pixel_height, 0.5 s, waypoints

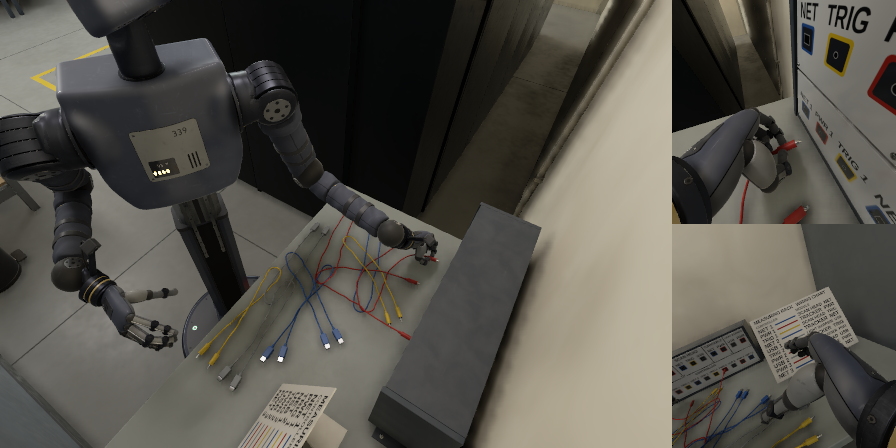R -331 738 353, 87 46 19, 30 -20 -93, 96, tips 15 -12 123, 21 106 124, 4 106 125, -13 107 122, -28 104 102. L 322 938 635, 41 87 -28, -57 0 -82, 0, tips 15 -36 105, 19 -56 108, 7 -45 61, -10 -44 55, -22 -43 50. Base. Camera 979, 2 77 64, 100 -3 0

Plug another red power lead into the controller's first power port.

R171312242t500500500i500500500m500500500r500500500l500500500 L429259042t503489494i501510495m500500500r500500500l500501501 B500500500
